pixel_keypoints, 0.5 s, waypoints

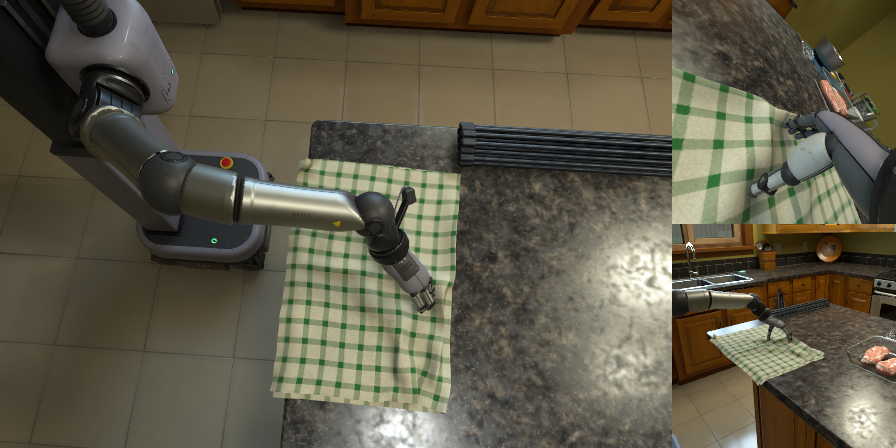R 136 103 844, 5 33 94, 66 70 -28, 81, tips 13 -9 104, 18 87 105, 3 88 105, -10 88 102. Camera 1767, 0 -33 -95

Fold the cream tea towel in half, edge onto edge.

R580561513t500500500i500501500m500500500r500500500
